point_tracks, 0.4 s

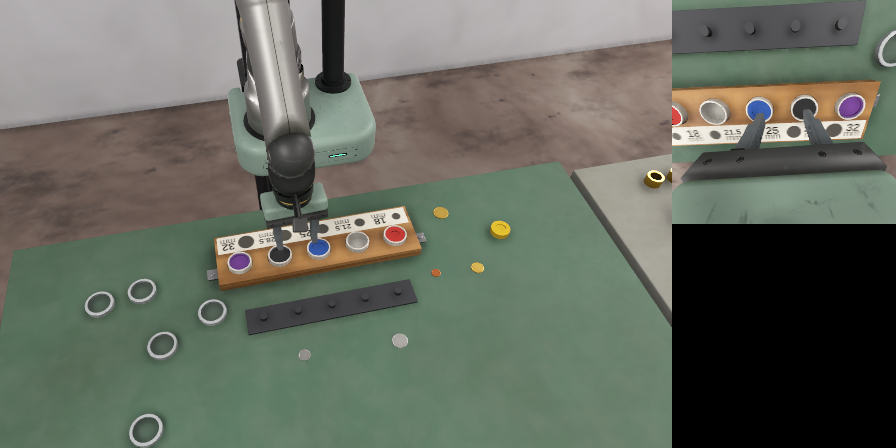R -74 29 1076, -1 64 77, -96 20 -18, 55. Base. Camera 919, 0 -64 -77
0: (292.7, 195.2, 0.983)
1: (315.0, 234.2, 1.082)
2: (276.3, 242.2, 1.069)
base: (0.000, 0.000, 0.000)

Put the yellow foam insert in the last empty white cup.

0: (348.1, 186.5, 0.994)
1: (364.8, 224.1, 1.095)
2: (328.7, 235.6, 1.077)
